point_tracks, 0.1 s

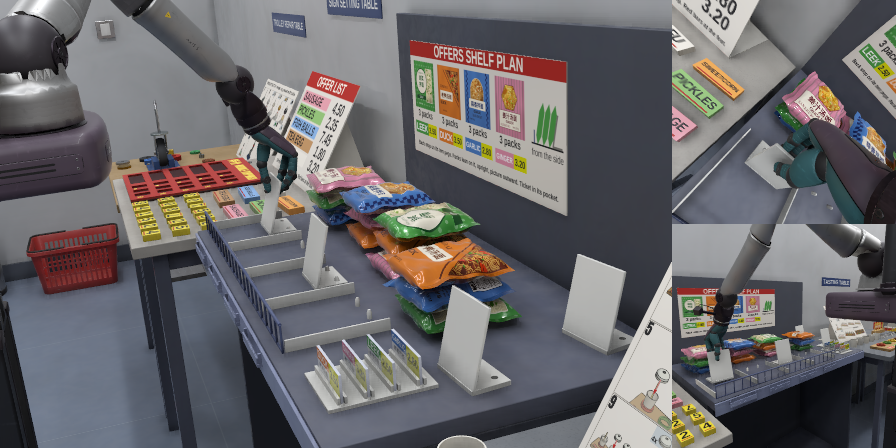R -136 -79 1748, -14 97 21, 89 3 45, 0, tips 16 40 124, 21 55 126, 4 54 125, -13 52 122, -28 51 109. Base. Camera 527, -8 -95 -30
0: (278.2, 130.0, 1.722)
1: (266.6, 185.7, 1.743)
2: (275.3, 186.2, 1.752)
3: (0.016, 0.040, 0.124)
4: (0.021, 0.055, 0.126)
5: (0.004, 0.054, 0.125)
6: (-0.013, 0.052, 0.122)
7: (-0.028, 0.051, 0.109)
base: (0.000, 0.000, 0.000)

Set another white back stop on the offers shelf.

0: (278.2, 132.0, 1.723)
1: (266.6, 187.7, 1.744)
2: (275.4, 188.2, 1.753)
3: (0.016, 0.056, 0.118)
4: (0.020, 0.043, 0.121)
5: (0.004, 0.051, 0.123)
6: (-0.012, 0.050, 0.121)
7: (-0.028, 0.052, 0.109)
